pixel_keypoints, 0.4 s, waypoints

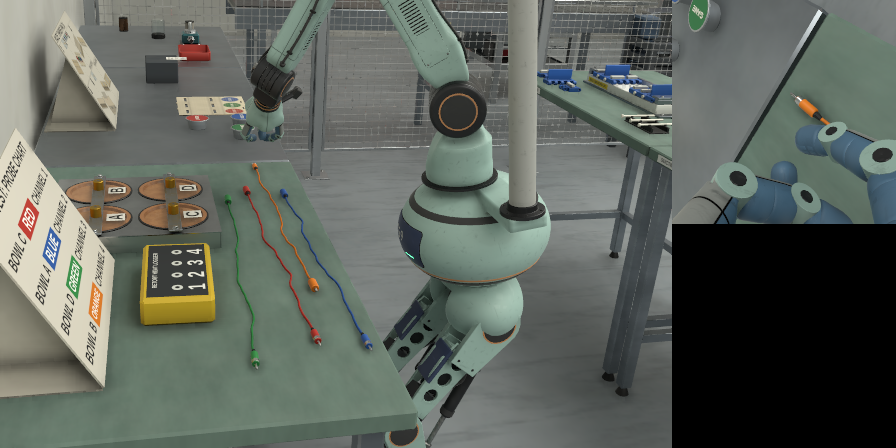R -185 -219 1966, -20 37 91, 12 93 -35, 26, tips 0 29 102, 15 8 147, -15 8 147. Base. Camera 689, 5 -92 -39

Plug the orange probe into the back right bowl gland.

R427367534419388532421412533t500499499i500500500m500500500 B500500500
